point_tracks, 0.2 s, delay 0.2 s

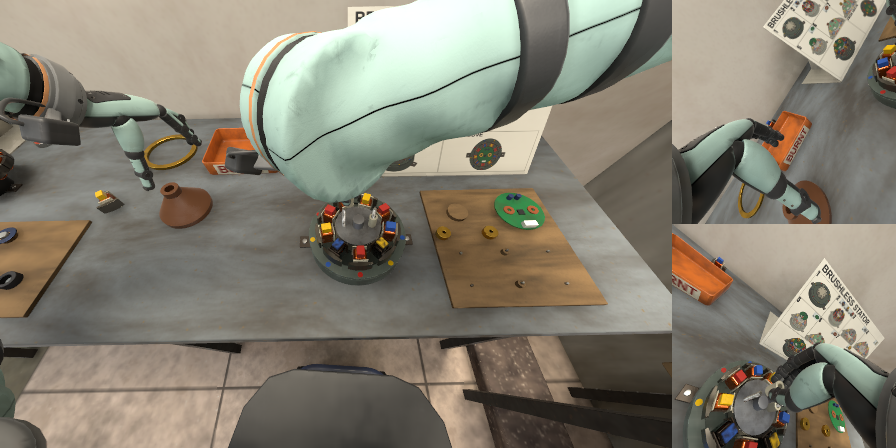R 19 -42 326, 2 55 84, 35 -79 51, 4, tips 13 31 104, 21 48 105, 5 48 105. L -243 -95 336, 2 55 84, -31 80 -51, 81, tips 13 10 103, 18 -89 104, 3 -90 105. Base. Head 3 41. Camera 1230, -1 -54 -84
0: (351.8, 115.7, 0.226)
1: (345.2, 200.4, 0.320)
2: (350.6, 188.2, 0.332)
3: (0.013, 0.031, 0.104)
4: (0.021, 0.048, 0.105)
5: (0.005, 0.048, 0.105)
10: (99.5, 68.7, 0.235)
11: (146.3, 182.9, 0.310)
12: (192.8, 138.4, 0.361)
13: (0.013, 0.010, 0.103)
14: (0.018, -0.089, 0.104)
15: (0.003, -0.090, 0.105)
base: (0.000, 0.000, 0.000)
head: (0.059, 0.721)

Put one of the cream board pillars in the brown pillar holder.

0: (419.4, 103.1, 0.243)
1: (395.0, 186.1, 0.338)
2: (396.8, 176.8, 0.349)
3: (0.014, 0.043, 0.100)
4: (0.019, 0.043, 0.103)
5: (0.005, 0.043, 0.103)
10: (100.8, 68.4, 0.235)
11: (147.1, 182.6, 0.310)
12: (193.5, 138.2, 0.362)
head: (0.059, 0.722)
